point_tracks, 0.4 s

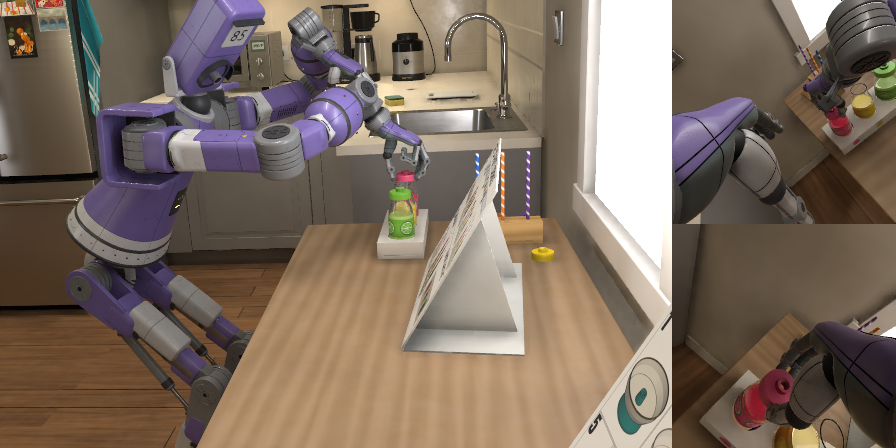R 166 -118 1807, 7 96 28, 100 -8 4, 39, tips 15 19 124, 23 74 125, 6 71 125, -10 43 56. L 33 -302 1907, 6 96 28, -96 -2 29, 96, tips 15 12 123, 21 -106 124, 4 -106 125, -13 -107 122. Base. Camera 548, -6 -96 -28
0: (402.5, 123.1, 1.773)
1: (392.4, 174.3, 1.805)
2: (416.9, 172.3, 1.808)
3: (0.015, 0.019, 0.124)
4: (0.023, 0.074, 0.125)
5: (0.006, 0.071, 0.125)
6: (-0.010, 0.043, 0.056)
10: (345.2, 53.9, 1.872)
11: (326.0, 103.3, 1.923)
12: (370.6, 102.1, 1.890)
13: (0.015, 0.012, 0.123)
14: (0.021, -0.106, 0.124)
15: (0.004, -0.106, 0.125)
16: (-0.013, -0.107, 0.122)
base: (0.000, 0.000, 0.000)

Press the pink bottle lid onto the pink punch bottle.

0: (402.6, 123.3, 1.773)
1: (391.1, 174.6, 1.806)
2: (418.1, 172.5, 1.808)
3: (0.015, 0.015, 0.125)
4: (0.023, 0.076, 0.125)
5: (0.006, 0.074, 0.125)
10: (345.3, 54.0, 1.873)
11: (326.1, 103.4, 1.923)
12: (370.6, 102.2, 1.890)
